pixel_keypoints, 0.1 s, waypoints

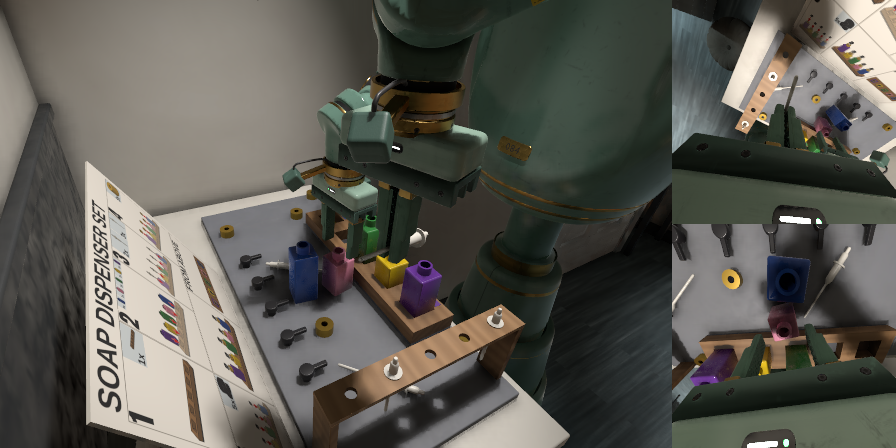R 7 31 652, -5 84 54, -62 -45 65, 56. L 55 21 363, -4 84 54, -75 -38 54, 3. Base. Camera 493, 4 -84 -54

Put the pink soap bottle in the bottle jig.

R507437506 L573347500547524497563536503 B500500499
